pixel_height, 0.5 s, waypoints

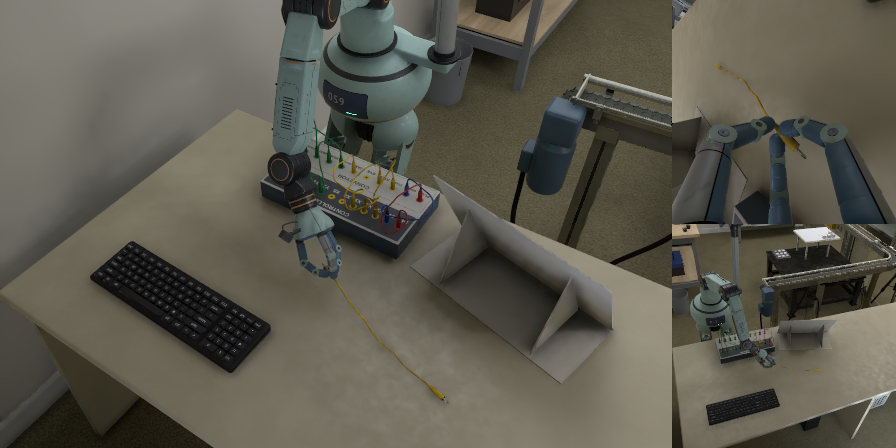R -20 1087 913, 34 71 -61, -35 70 62, 11, tips 0 -21 147, 9 -2 140, -10 -3 141. Base. Camera 1147, 0 71 70, 100 0 0

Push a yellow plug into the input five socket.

R301236058501496499498t500500500i485498491m517498490 B500500500
